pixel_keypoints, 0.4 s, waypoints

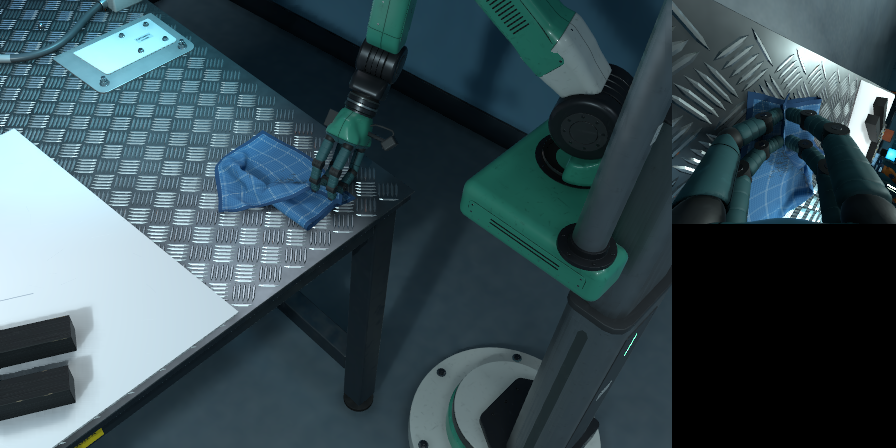R -16 -66 1395, -39 90 21, -40 4 -92, 0, tips 19 -8 147, 18 9 148, -18 7 148, -18 -8 147. Camera 1827, 2 -66 -75

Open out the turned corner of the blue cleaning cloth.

R513354492489445490486445494t500504497i500491495m500492495r500507496
